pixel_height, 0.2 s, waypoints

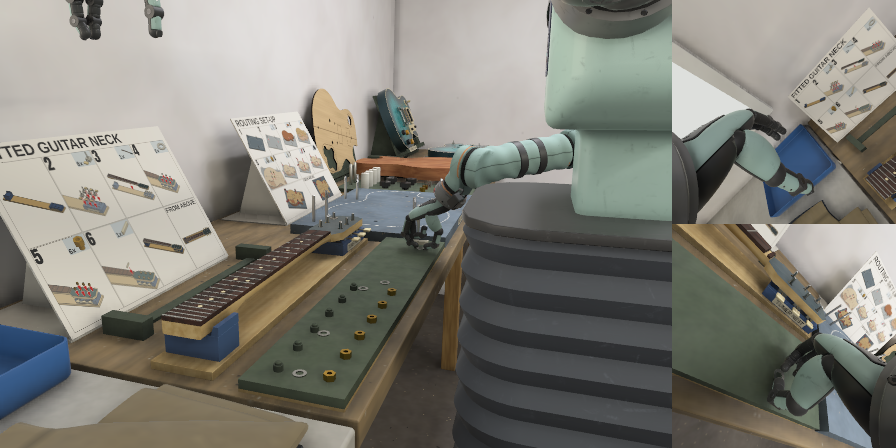R 173 326 1112, -1 100 0, -82 0 57, 5, tips 14 25 91, 15 49 92, 6 37 56. L -227 -60 631, 0 100 0, 94 0 -34, 70, tips 12 2 105, 18 -80 105, 3 -81 105. Base. Camera 329, 0 24 97, 100 0 0

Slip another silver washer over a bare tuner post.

R419245011500500500495t500505498i501496498m500500499 L121026389t500500500i500500500m500500500 B500500500
